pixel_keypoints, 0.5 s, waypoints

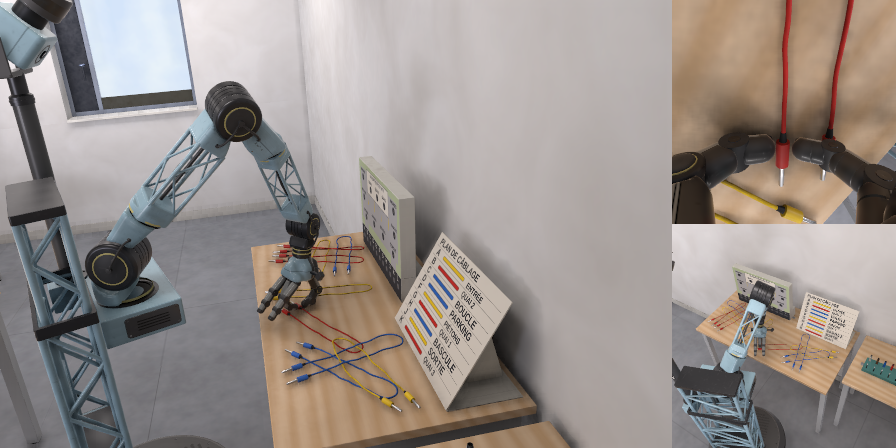R -116 267 1743, -6 96 27, -77 13 -63, 15, tips 0 -21 158, 30 125 157, 0 18 160, -30 125 157. Base. Camera 888, -7 -93 -37

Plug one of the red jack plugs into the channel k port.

R464571500466622498459625502t500505500i500499501m500495500r500500501 B500500500
